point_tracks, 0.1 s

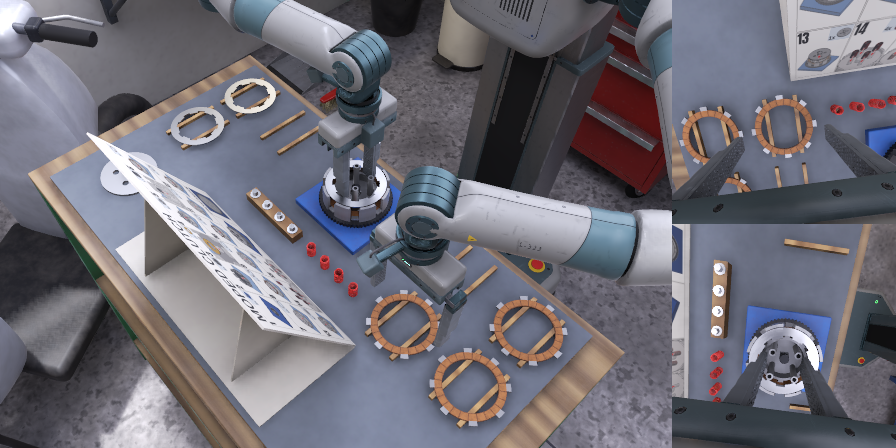R 36 -79 1077, 0 59 81, 75 -53 39, 53. L 113 128 942, 1 59 81, -66 -60 45, 128. Camera 909, -1 -59 -81
0: (356.8, 129.9, 0.980)
1: (339.7, 189.0, 1.063)
2: (370.2, 168.1, 1.091)
10: (416.0, 263.9, 0.845)
11: (375.1, 274.9, 0.975)
12: (443.5, 338.6, 0.909)

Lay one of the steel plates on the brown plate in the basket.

0: (356.6, 131.7, 0.983)
1: (339.0, 191.0, 1.065)
2: (370.6, 169.3, 1.094)
10: (415.9, 263.8, 0.845)
11: (375.1, 274.9, 0.975)
12: (443.5, 338.5, 0.909)
